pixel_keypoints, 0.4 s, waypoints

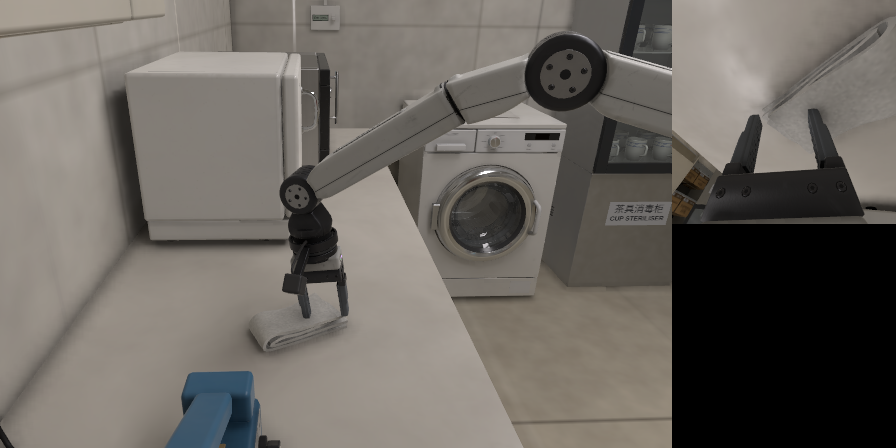R -16 126 777, 14 92 37, -98 8 16, 47. Camera 461, 1 -92 -40

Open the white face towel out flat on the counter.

R473523505510628504467633505
